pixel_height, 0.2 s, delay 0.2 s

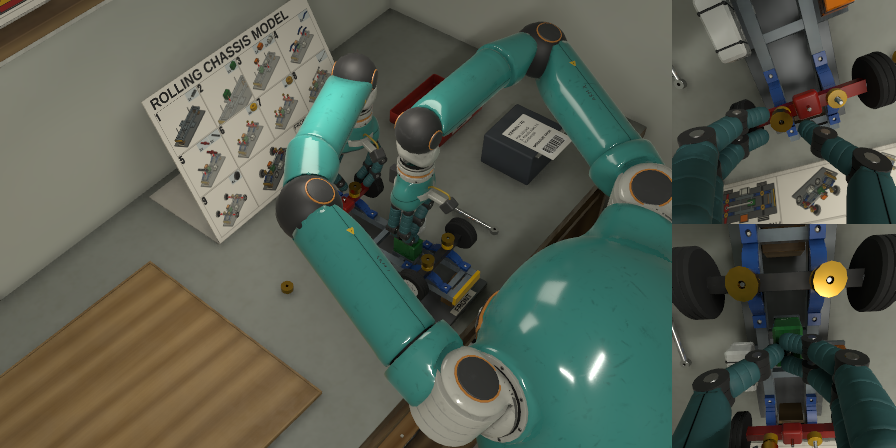R 114 1208 1074, 0 100 0, -62 0 -78, 0, tips 0 -9 144, 12 4 143, -12 4 144. L 18 1187 1181, 0 100 0, -87 0 -49, 26, tips 0 22 145, 12 -21 146, -12 -21 147. Base. Camera 1315, -1 74 67, 100 1 0

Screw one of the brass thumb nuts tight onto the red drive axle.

R409235100499500500500t500502499i500503502m500503501 L353181122500433499501t500499500i500500500m500500500 B500500500
